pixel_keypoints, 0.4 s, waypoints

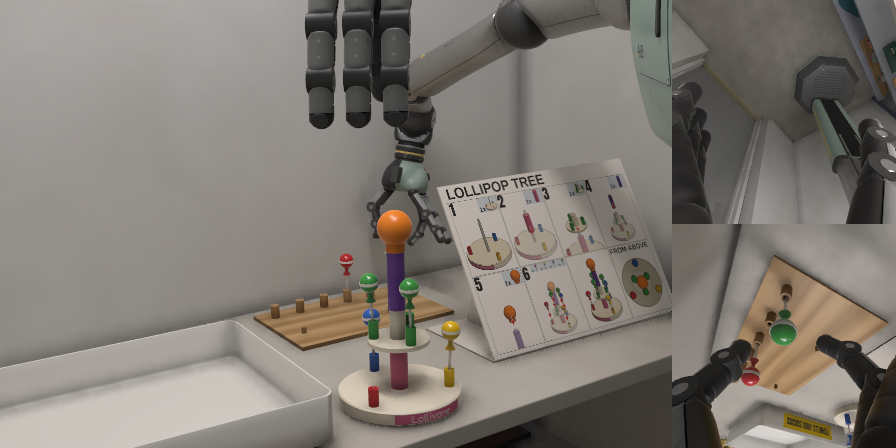R 117 20 1779, -17 98 6, 88 18 -44, 55, tips 0 -37 145, 23 101 131, 0 36 147, -23 103 129. L 25 -92 622, 5 97 23, 15 -24 96, 126, tips 0 76 145, 23 -74 147, 0 -74 147, -23 -74 147. Base. Camera 562, -4 -97 -23

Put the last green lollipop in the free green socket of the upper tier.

R567441501545527497566534504t500516500i500502498m500484500 L528091500544286500520317500 B500500500
